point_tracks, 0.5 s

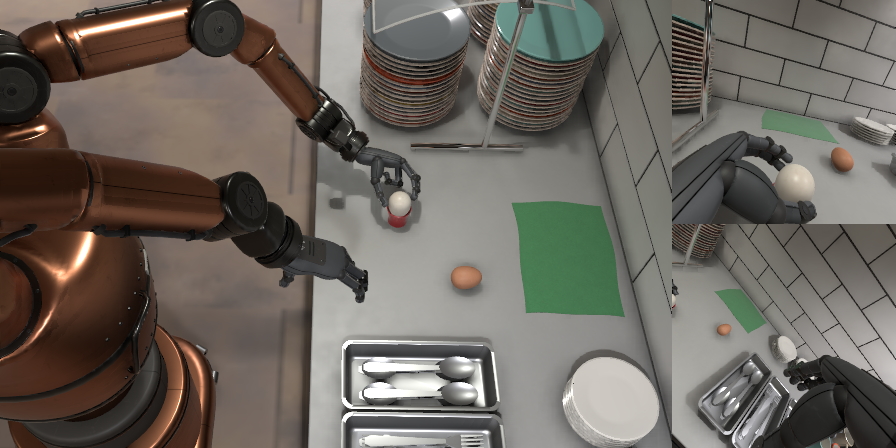R -19 78 948, -2 56 83, 100 2 1, 81, tips 13 -10 103, 18 89 104, 3 90 105, -11 90 102. L 120 -50 1346, 27 96 -11, -95 25 -17, 45, tips 13 -10 104, 20 -67 105, 5 -68 105, -8 -34 48. Camera 1151, 2 -56 -83
0: (321.1, 231.9, 0.849)
1: (283.3, 280.5, 0.948)
2: (358.4, 281.8, 0.949)
3: (0.013, -0.010, 0.103)
4: (0.018, 0.089, 0.104)
5: (0.003, 0.090, 0.105)
6: (-0.011, 0.090, 0.102)
10: (380.9, 136.9, 1.359)
11: (382.1, 200.7, 1.341)
12: (414.2, 192.5, 1.352)
13: (0.013, -0.010, 0.104)
14: (0.020, -0.067, 0.105)
15: (0.005, -0.068, 0.105)
16: (-0.008, -0.034, 0.048)

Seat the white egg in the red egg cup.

10: (380.9, 137.0, 1.359)
11: (377.3, 201.9, 1.339)
12: (418.8, 191.4, 1.353)
13: (0.013, -0.001, 0.104)
14: (0.020, -0.077, 0.105)
15: (0.005, -0.077, 0.105)
16: (-0.008, -0.033, 0.054)
